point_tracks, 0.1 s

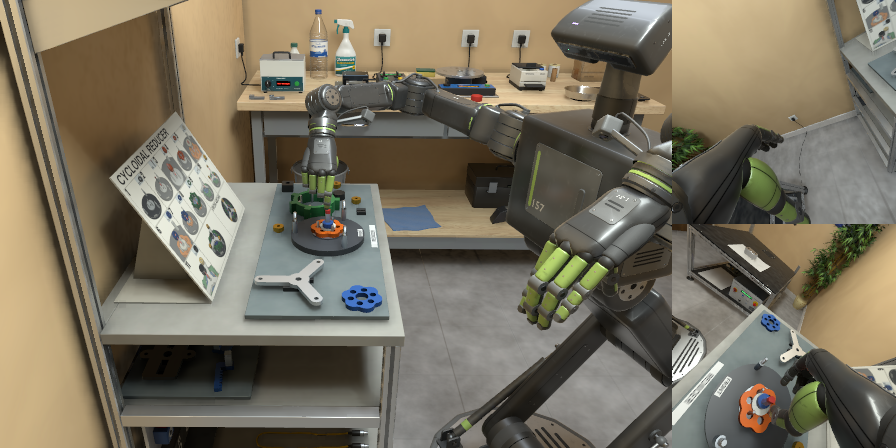R -19 -55 1193, -1 88 47, -4 47 -88, 19, tips 15 23 124, 15 70 125, 6 44 74, -10 41 65, -22 39 59. L 274 85 616, 0 89 46, 94 -16 31, 96, tips 15 12 123, 21 -106 124, 4 -106 125, -13 -107 122, -28 -104 102. Base. Camera 618, 1 -89 -46
0: (326.5, 147.9, 1.137)
1: (327.0, 194.9, 1.210)
2: (326.0, 202.2, 1.176)
3: (0.015, 0.023, 0.124)
4: (0.015, 0.070, 0.125)
5: (0.006, 0.044, 0.074)
6: (-0.010, 0.041, 0.065)
7: (-0.022, 0.039, 0.059)
10: (593.8, 202.7, 0.560)
11: (608.8, 286.3, 0.634)
12: (528.7, 306.0, 0.598)
13: (0.015, 0.012, 0.123)
14: (0.021, -0.106, 0.124)
15: (0.004, -0.106, 0.125)
16: (-0.013, -0.107, 0.122)
17: (-0.028, -0.104, 0.102)
base: (0.000, 0.000, 0.000)

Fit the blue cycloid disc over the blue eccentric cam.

0: (326.1, 148.3, 1.137)
1: (326.7, 195.2, 1.210)
2: (325.7, 202.6, 1.176)
4: (0.015, 0.071, 0.126)
5: (0.006, 0.043, 0.074)
6: (-0.010, 0.040, 0.066)
10: (593.9, 202.8, 0.560)
11: (608.8, 286.3, 0.634)
12: (528.8, 306.1, 0.598)
